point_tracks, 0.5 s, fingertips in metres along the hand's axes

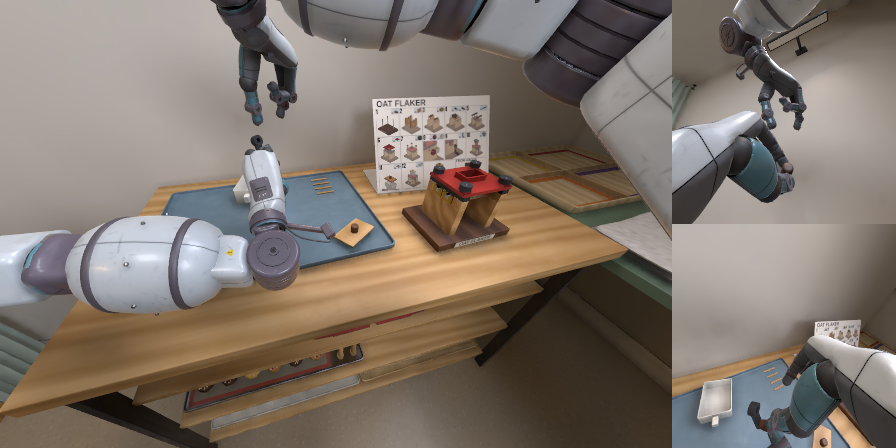R -140 -237 474, -22 66 72, 56 -52 65, 26, tips 21 26 153, 22 90 155, 9 54 93. L -147 -136 518, -16 -41 90, 28 85 44, 4, tips 22 -42 153, 24 -76 155, 9 -56 78. Camera 399, 0 -78 -62
0: (269.5, 40.4, 0.388)
1: (260.5, 113.3, 0.459)
2: (276.9, 109.1, 0.489)
3 thumb: (0.021, 0.026, 0.153)
4 index: (0.022, 0.090, 0.155)
5 middle: (0.009, 0.054, 0.093)
10: (265.0, 175.9, 0.410)
11: (273.4, 169.2, 0.523)
12: (269.3, 159.3, 0.513)
13 thumb: (0.022, -0.042, 0.153)
14 index: (0.024, -0.076, 0.155)
15 middle: (0.009, -0.056, 0.078)

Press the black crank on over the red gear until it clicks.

0: (256.5, 50.2, 0.397)
1: (250.1, 120.6, 0.467)
2: (266.9, 116.1, 0.497)
3 thumb: (0.022, 0.027, 0.153)
10: (264.8, 175.9, 0.410)
11: (273.0, 168.4, 0.522)
12: (269.5, 160.1, 0.514)
13 thumb: (0.024, -0.056, 0.149)
14 index: (0.026, -0.062, 0.151)
